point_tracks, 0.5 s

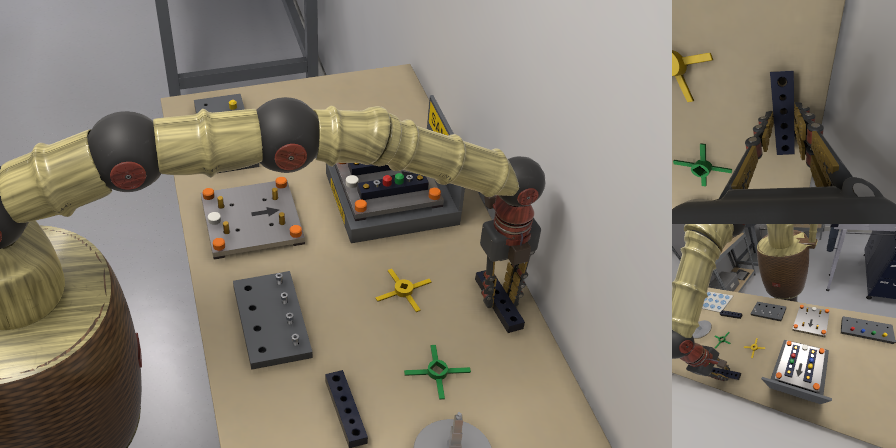R 304 130 1697, 1 72 69, 95 -23 23, 32. Base. Camera 1298, 0 -72 -69
0: (507.2, 247.7, 1.614)
1: (486.6, 296.7, 1.692)
2: (511.8, 289.9, 1.703)
base: (0.000, 0.000, 0.000)

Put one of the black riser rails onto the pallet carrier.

0: (511.8, 212.4, 1.557)
1: (498.8, 263.1, 1.637)
2: (508.3, 259.5, 1.643)
